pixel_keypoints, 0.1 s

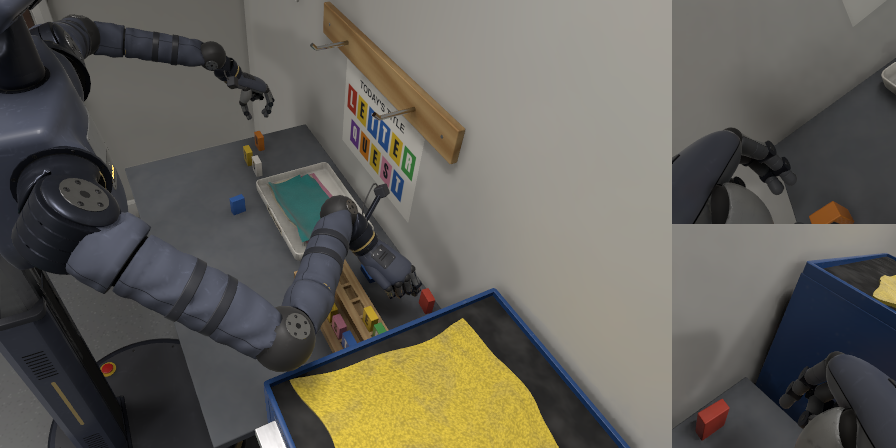R 139 127 1114, 25 57 79, 72 44 -54, 29, tips 15 16 125, 15 77 126, 6 43 75, -10 40 66, -22 39 59. L -229 -321 1538, -4 70 72, -89 30 -34, 32, tips 15 -23 124, 24 -71 125, 6 -71 126, -10 -40 66, -21 -39 59. Base. Camera 1011, 4 -69 -72

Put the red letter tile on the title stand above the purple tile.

R559544510562575511580597506t500500500i500500500m500500500r500500500l500500500 L418279500413336501428331499t500500500i500500500m500500500r500500500l500500500 B500500500
